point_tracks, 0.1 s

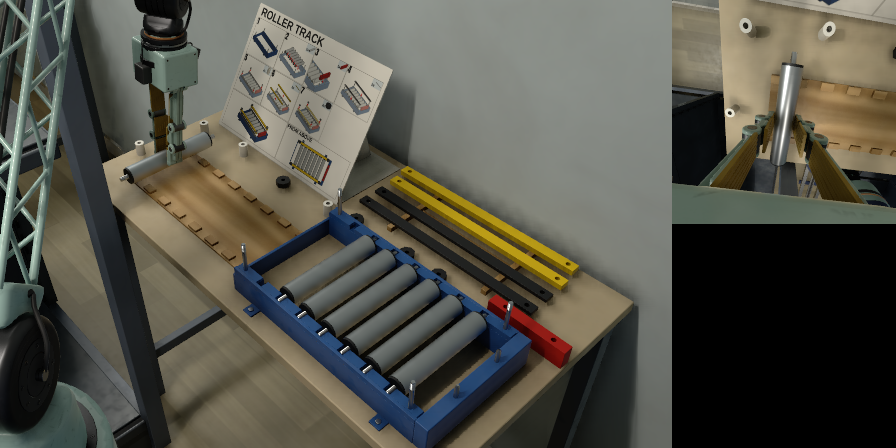R -362 -162 1603, -10 81 57, 68 48 -56, 37. Camera 990, 0 -76 -65
0: (165.3, 97.0, 1.534)
1: (159.8, 142.2, 1.619)
2: (174.4, 153.3, 1.587)

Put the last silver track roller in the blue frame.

0: (173.5, 91.8, 1.500)
1: (168.5, 139.2, 1.582)
2: (181.2, 148.6, 1.555)
